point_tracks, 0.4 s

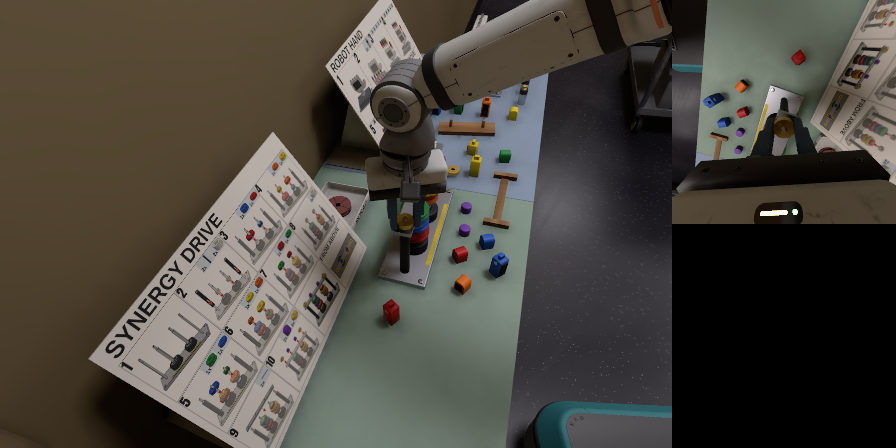R 113 -7 648, 13 67 73, -99 11 7, 27. Camera 638, -12 -67 -73
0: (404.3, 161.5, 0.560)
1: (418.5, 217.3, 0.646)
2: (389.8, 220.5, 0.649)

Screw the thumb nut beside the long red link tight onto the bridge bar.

0: (404.7, 161.4, 0.561)
1: (408.8, 222.0, 0.642)
2: (400.1, 215.7, 0.654)
